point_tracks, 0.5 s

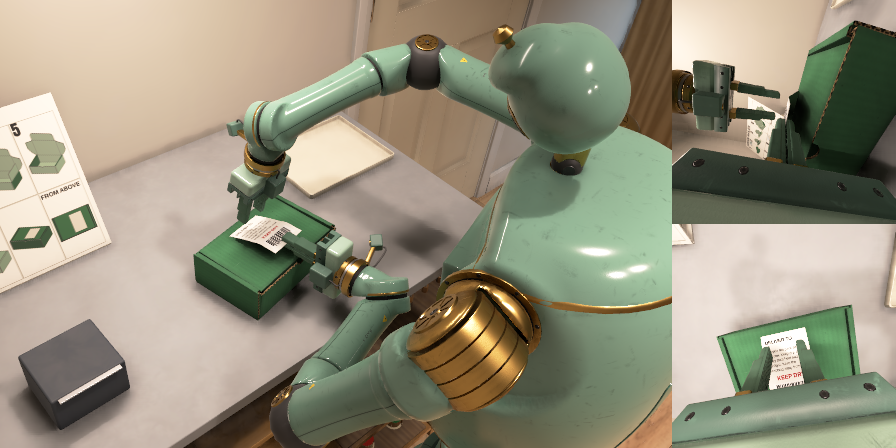R -155 -26 1250, -25 64 73, 58 -51 64, 34. L -83 31 1234, -81 -44 39, -8 74 66, 0. Base. Camera 954, 8 -74 -67
0: (261.4, 163.3, 1.162)
1: (240.5, 216.5, 1.232)
2: (259.9, 201.9, 1.267)
10: (343.0, 270.6, 1.187)
11: (288.7, 244.0, 1.240)
12: (289.1, 235.9, 1.227)
base: (0.000, 0.000, 0.000)

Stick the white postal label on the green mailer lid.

0: (260.6, 179.3, 1.185)
1: (239.9, 230.6, 1.255)
2: (259.1, 215.8, 1.290)
10: (342.5, 274.9, 1.194)
11: (288.6, 248.2, 1.247)
12: (289.0, 240.2, 1.234)
